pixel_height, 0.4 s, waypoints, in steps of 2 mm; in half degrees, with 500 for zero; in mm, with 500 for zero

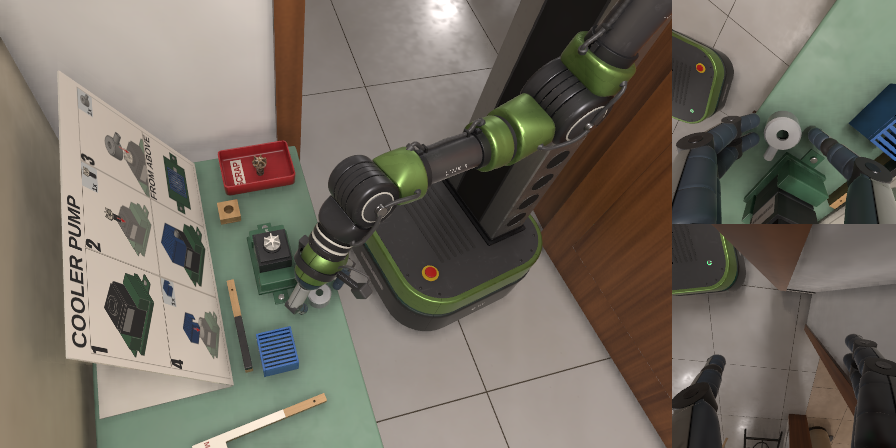R -123 910 960, 0 100 0, -89 0 -46, 126, tips 0 -75 146, 12 74 147, -12 74 147. L 33 824 356, 0 100 0, -68 0 -73, 53, tips 0 36 145, 12 -34 146, -12 -34 146. Camera 1624, 7 86 51, 100 -8 0

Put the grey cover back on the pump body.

R252062357500500500500 L317292400500500500483t500486497i500510498m500510498
